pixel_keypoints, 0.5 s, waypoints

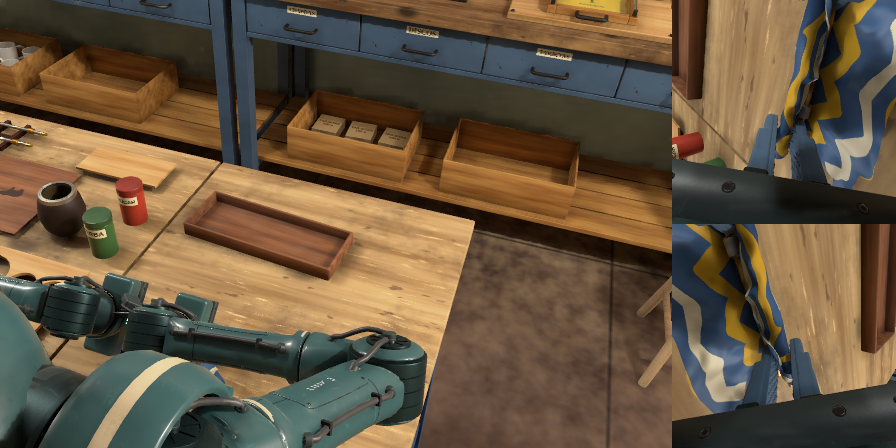R -191 174 1021, 19 18 97, 27 -96 12, 14. L -298 149 1044, 19 18 96, -26 96 -13, 14. Base. Camera 816, 4 -77 -63

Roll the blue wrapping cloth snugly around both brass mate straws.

R342683497374680501379654496 L269651497310653501314627496 B500500500
